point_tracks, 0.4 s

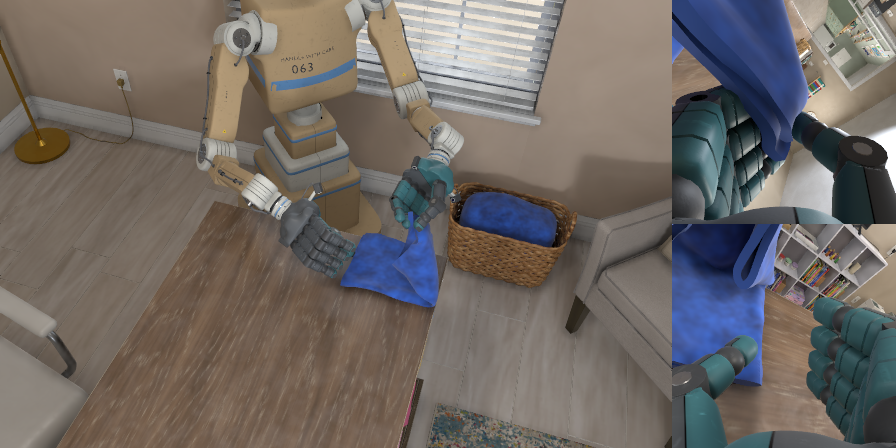R 14 75 1639, 80 60 -9, -26 21 -94, 54, tips 0 -41 181, 43 38 184, 14 38 184, -14 38 184, -43 38 184. L 197 -5 1591, -36 83 -43, 65 -11 -75, 1, tips 0 17 181, 43 -10 184, 14 -10 184, -14 -10 184, -43 -10 184. Camera 2145, 0 -68 -73
0: (303.2, 224.2, 1.650)
1: (344.0, 248.7, 1.673)
2: (336.7, 255.9, 1.604)
3: (0.000, -0.041, 0.181)
4: (0.043, 0.038, 0.184)
5: (0.014, 0.038, 0.184)
6: (-0.014, 0.038, 0.184)
7: (-0.043, 0.038, 0.184)
10: (428.7, 182.4, 1.643)
11: (417.4, 220.6, 1.583)
12: (411.2, 221.5, 1.599)
13: (0.000, 0.017, 0.181)
14: (0.043, -0.010, 0.184)
15: (0.014, -0.010, 0.184)
16: (-0.014, -0.010, 0.184)
17: (-0.043, -0.010, 0.184)

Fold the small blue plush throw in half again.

0: (303.5, 224.2, 1.650)
1: (344.3, 248.7, 1.674)
2: (337.0, 255.9, 1.605)
4: (0.043, 0.038, 0.183)
5: (0.014, 0.038, 0.183)
6: (-0.014, 0.038, 0.183)
7: (-0.043, 0.038, 0.183)
10: (428.8, 182.6, 1.643)
11: (417.4, 220.8, 1.583)
12: (411.4, 221.7, 1.598)
13: (0.000, 0.004, 0.176)
14: (0.043, -0.003, 0.181)
15: (0.014, -0.003, 0.181)
16: (-0.014, -0.003, 0.181)
17: (-0.043, -0.003, 0.181)
